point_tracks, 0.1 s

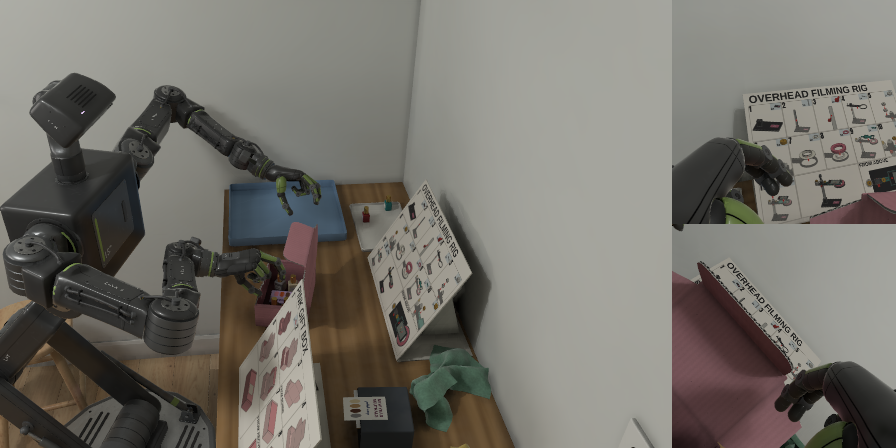R -162 142 1539, 61 68 41, 78 -61 -15, 56, tips 15 11 124, 24 83 125, 6 83 125, -10 41 64, -22 40 58. L -91 -51 1750, 38 92 -6, -92 38 6, 61, tips 15 -9 125, 24 -85 125, 7 -85 125, -10 -40 66, -21 -39 60. Base. Camera 1142, 3 -83 -56
0: (234.3, 249.2, 1.490)
1: (255.8, 291.6, 1.545)
2: (280.1, 272.7, 1.534)
3: (0.015, 0.011, 0.124)
4: (0.024, 0.083, 0.125)
5: (0.006, 0.083, 0.125)
6: (-0.010, 0.041, 0.064)
7: (-0.022, 0.040, 0.058)
10: (285.4, 164.1, 1.758)
11: (288.1, 210.0, 1.752)
12: (315.3, 198.7, 1.748)
13: (0.015, -0.009, 0.125)
14: (0.024, -0.085, 0.125)
15: (0.007, -0.085, 0.125)
16: (-0.010, -0.040, 0.066)
17: (-0.021, -0.039, 0.060)
base: (0.000, 0.000, 0.000)

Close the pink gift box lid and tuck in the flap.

0: (244.0, 255.5, 1.463)
1: (270.3, 297.3, 1.515)
2: (293.8, 273.1, 1.505)
3: (0.015, 0.008, 0.124)
4: (0.024, 0.085, 0.125)
5: (0.007, 0.085, 0.125)
6: (-0.010, 0.041, 0.065)
10: (284.1, 167.6, 1.748)
11: (292.2, 213.0, 1.765)
12: (317.0, 200.0, 1.741)
13: (0.015, -0.008, 0.124)
14: (0.024, -0.084, 0.125)
17: (-0.021, -0.039, 0.059)
